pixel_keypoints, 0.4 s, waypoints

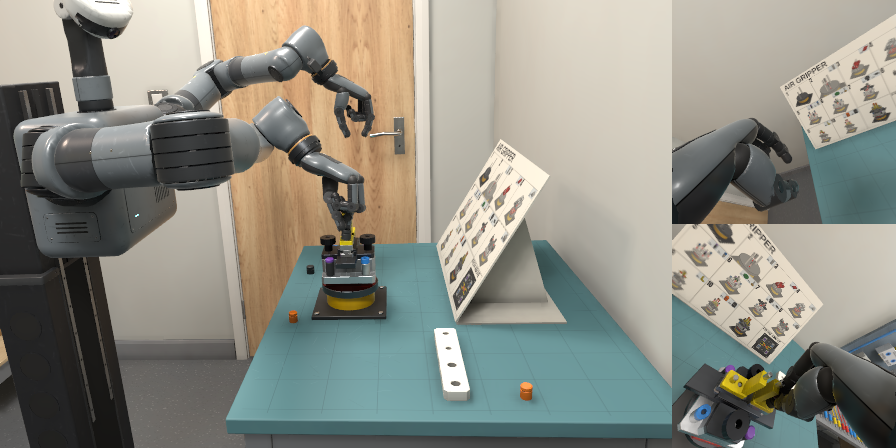R 18 -3 1027, 8 99 11, 96 -5 -29, 0, tips 14 39 124, 24 48 124, 6 44 75, -13 40 66. L 45 -218 1306, 6 96 28, -97 12 -19, 12, tips 17 -27 123, 25 -66 125, 6 -44 75, -13 -41 67. Base. Camera 467, -6 -96 -28

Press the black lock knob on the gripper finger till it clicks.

R505399500505498501516497501t502503500i500503501m500500500r500500500 L517282500515361501525360499t500500500i500500500m500501500r500500500 B500500500
